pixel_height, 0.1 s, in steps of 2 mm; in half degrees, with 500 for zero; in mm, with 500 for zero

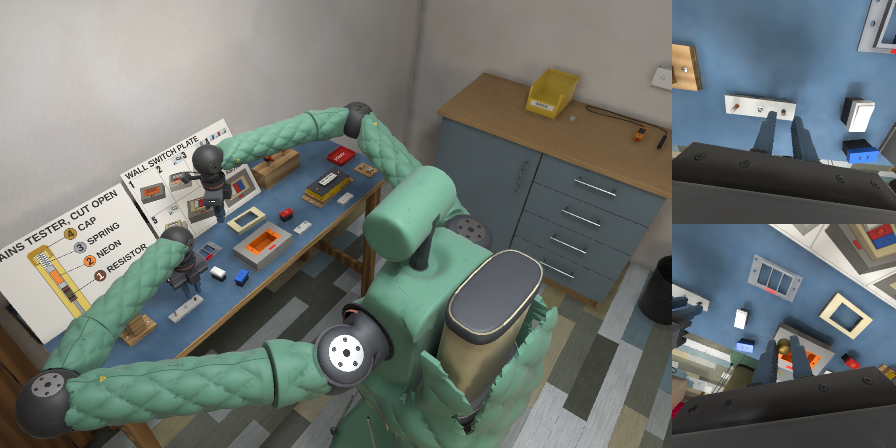R -355 994 1091, 0 100 0, -4 0 100, 18. L -424 1118 896, 0 100 0, 70 0 72, 22. Camera 1987, 0 69 73, 100 0 0

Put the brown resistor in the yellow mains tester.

R220215497500500500494 L192291433
